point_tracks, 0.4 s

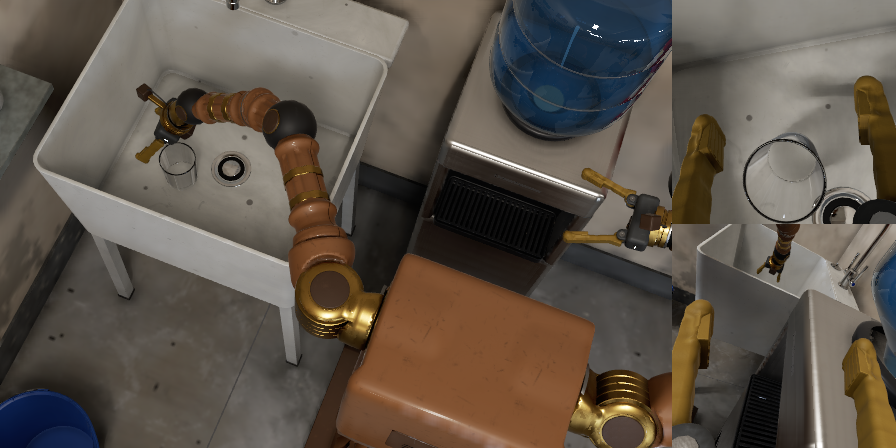R 413 -31 1544, -92 -27 27, 34 -92 21, 100. L -392 -191 1952, -55 18 81, 28 -88 39, 100. Camera 1877, 5 -39 -92
0: (650.5, 224.2, 1.511)
1: (568.6, 237.4, 1.531)
2: (588.3, 172.6, 1.557)
10: (174.8, 118.1, 1.854)
11: (161.9, 110.4, 1.975)
12: (141.9, 157.5, 1.929)

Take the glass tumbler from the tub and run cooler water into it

0: (650.4, 224.4, 1.512)
1: (568.4, 237.5, 1.531)
2: (588.2, 172.8, 1.557)
10: (178.3, 116.2, 1.854)
11: (164.8, 110.5, 1.976)
12: (148.2, 158.5, 1.929)
